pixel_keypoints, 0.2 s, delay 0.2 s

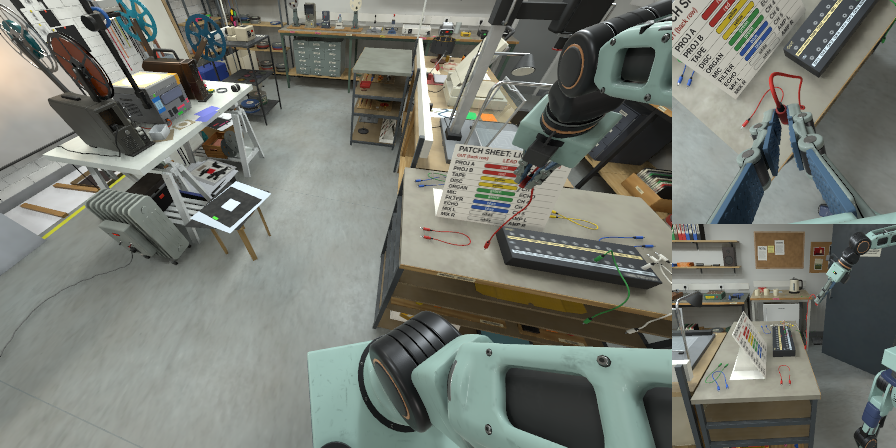R 411 -99 478, 42 29 86, 62 60 -51, 10. Base. Camera 1587, 0 -65 -76

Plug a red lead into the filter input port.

R712379502685426496695433507 B486531500
